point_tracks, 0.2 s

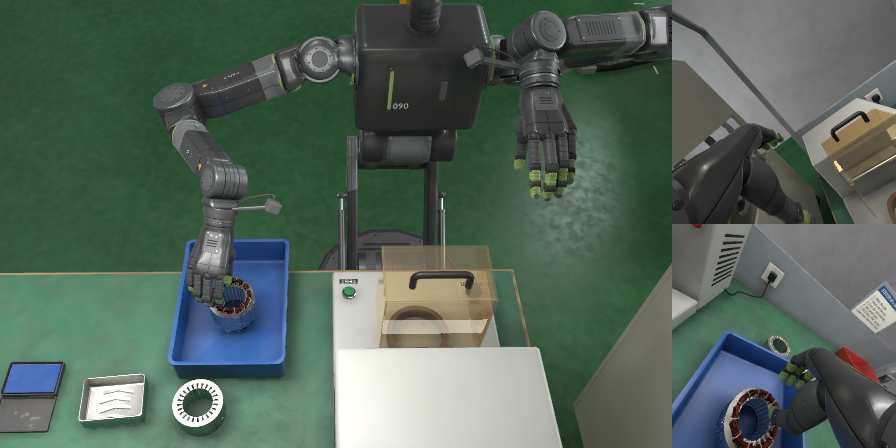R -225 131 1292, -3 71 70, -21 68 -70, 40, tips 15 20 125, 21 74 125, 5 74 126, -12 74 121, -28 76 110. L 306 -75 1032, 0 90 44, -2 -44 90, 96, tips 15 12 123, 21 -104 125, 4 -106 125, -13 -107 121, -28 -104 103. Camera 1178, 1 -63 -78
0: (215.8, 247.8, 1.208)
1: (226.7, 277.9, 1.313)
2: (216.7, 300.5, 1.271)
3: (0.015, 0.020, 0.125)
4: (0.021, 0.074, 0.125)
5: (0.005, 0.074, 0.126)
6: (-0.012, 0.074, 0.121)
7: (-0.028, 0.076, 0.110)
10: (538.5, 101.9, 0.979)
11: (518.0, 162.9, 1.084)
12: (538.9, 190.3, 0.980)
13: (0.015, 0.012, 0.123)
14: (0.021, -0.104, 0.125)
15: (0.004, -0.106, 0.125)
16: (-0.013, -0.107, 0.121)
17: (-0.028, -0.104, 0.103)

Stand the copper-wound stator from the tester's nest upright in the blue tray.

0: (219.7, 219.5, 1.207)
1: (229.7, 254.4, 1.311)
2: (217.5, 278.5, 1.257)
3: (0.015, 0.015, 0.124)
4: (0.021, 0.078, 0.125)
5: (0.004, 0.078, 0.126)
6: (-0.012, 0.079, 0.121)
7: (-0.028, 0.081, 0.110)
10: (538.4, 101.0, 0.979)
11: (517.8, 162.1, 1.084)
12: (538.7, 189.4, 0.980)
13: (0.015, 0.013, 0.123)
14: (0.021, -0.106, 0.125)
17: (-0.028, -0.105, 0.102)
